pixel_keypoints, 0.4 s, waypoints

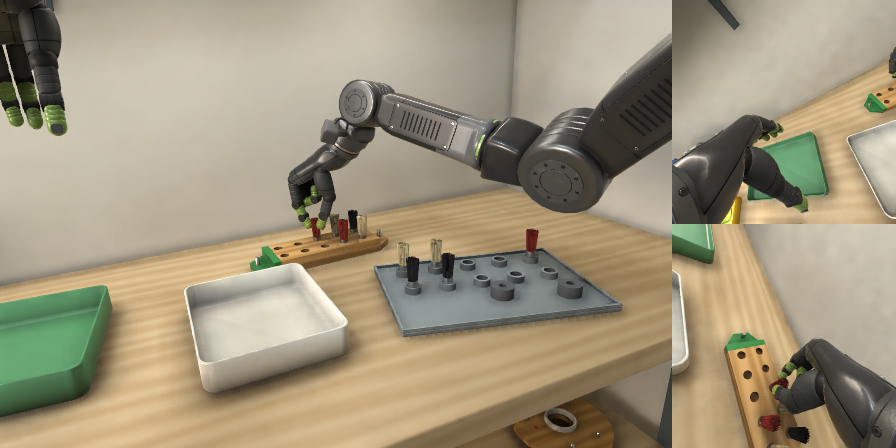R -38 -4 811, 7 94 33, -90 -9 43, 2, tips 16 34 124, 16 57 125, 7 46 63, -10 43 56, -22 42 51. L -276 -103 451, 7 94 33, 56 24 -79, 96, tips 15 12 123, 21 -106 124, 4 -106 125, -13 -107 122, -28 -104 102. Camera 322, -7 -94 -33

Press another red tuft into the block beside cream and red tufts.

R471390499481493501473491498t503523491i503479491m500499500r500501499l500500499 L179139500221345499210335498
